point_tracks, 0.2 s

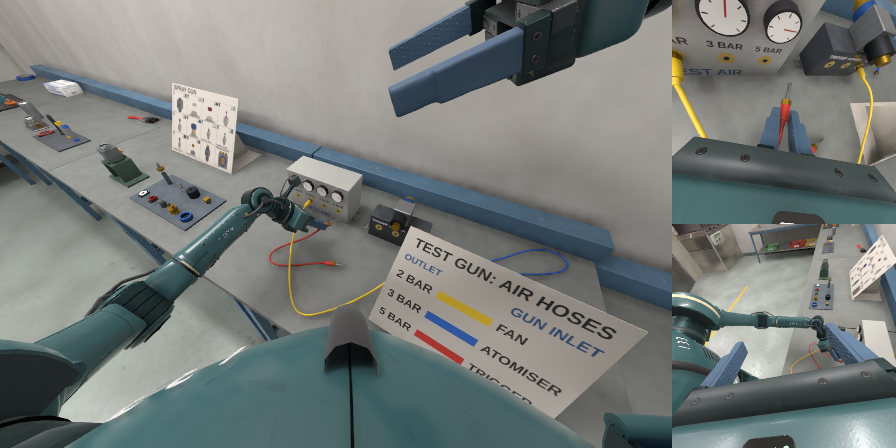R 61 -135 197, -88 20 43, 15 -74 66, 110. L -46 2 679, 69 27 67, 56 39 -73, 13. Base. Head 3 47. Camera 572, 0 -68 -73
0: (590.9, -21.5, 0.146)
1: (408.4, 97.3, 0.155)
2: (401.1, 52.2, 0.240)
10: (287.0, 211.5, 0.599)
11: (322.7, 225.9, 0.668)
12: (317.3, 221.7, 0.691)
base: (0.000, 0.000, 0.000)
head: (0.046, 0.820)

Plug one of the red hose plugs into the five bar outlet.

0: (591.2, -21.5, 0.146)
1: (408.6, 97.5, 0.155)
2: (401.3, 52.1, 0.240)
10: (288.4, 213.1, 0.597)
11: (322.2, 224.1, 0.676)
12: (318.2, 222.1, 0.690)
head: (0.047, 0.819)
